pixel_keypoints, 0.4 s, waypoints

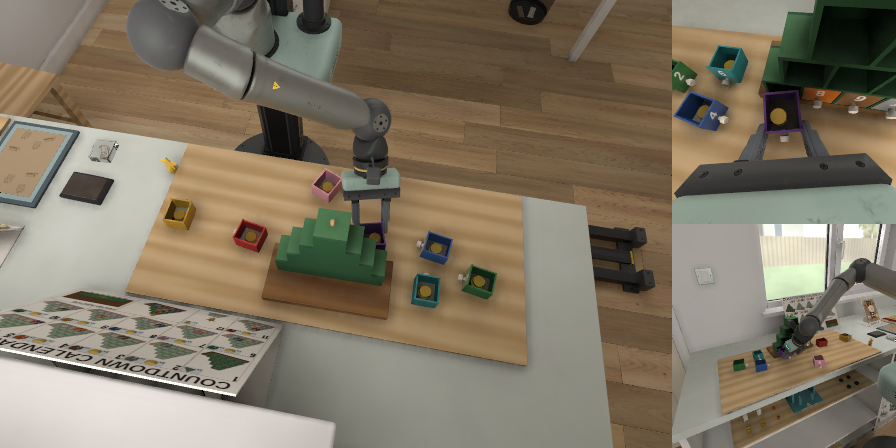R 72 7 862, 4 90 44, -100 7 -5, 47. Base. Camera 819, 2 -46 -89

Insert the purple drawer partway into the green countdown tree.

R533427497546508498517509499 B500500500
